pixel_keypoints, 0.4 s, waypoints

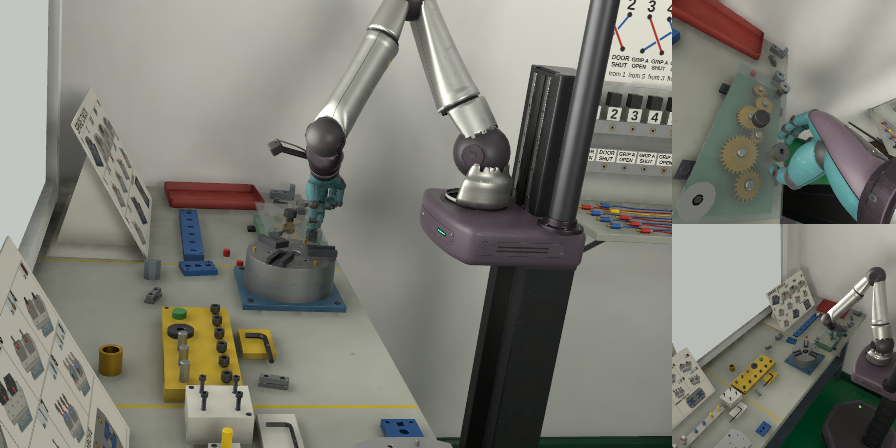R -46 -6 1889, -11 95 30, 11 -28 95, 42, tips 15 18 124, 24 76 125, 6 75 126, -10 40 66, -22 39 60. Base. Camera 631, 11 -95 -30

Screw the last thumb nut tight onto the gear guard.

R484413499490500504468487496t500500500i500501500m500500500r500500500l500500500 B500500500
